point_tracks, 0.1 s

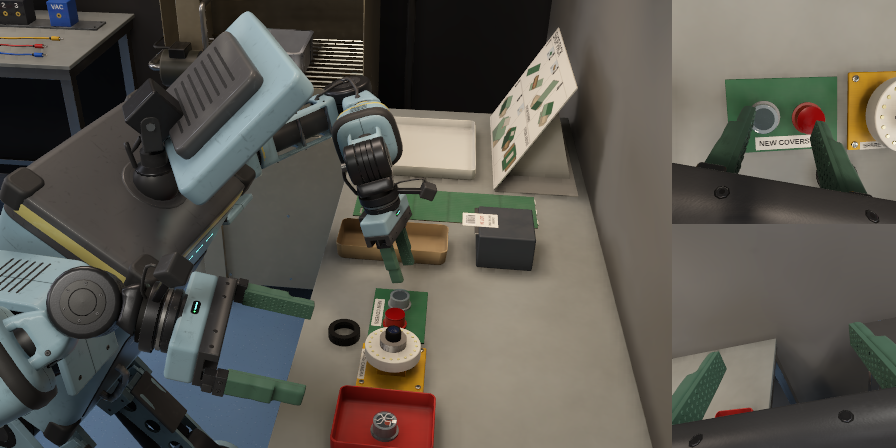R -39 124 788, 97 23 10, -5 57 -82, 110. L 117 76 1392, 30 88 38, -39 47 -79, 50. Camera 896, -1 -85 -52
0: (177.8, 321.2, 0.775)
1: (301.4, 304.3, 0.841)
2: (289.9, 395.8, 0.735)
10: (382.0, 206.4, 1.347)
11: (394.5, 276.6, 1.364)
12: (407.1, 256.1, 1.420)

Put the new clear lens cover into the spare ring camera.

0: (177.9, 321.3, 0.775)
1: (301.6, 304.5, 0.840)
2: (289.9, 396.1, 0.734)
10: (382.3, 215.6, 1.376)
11: (396.0, 283.6, 1.395)
12: (406.2, 262.6, 1.452)
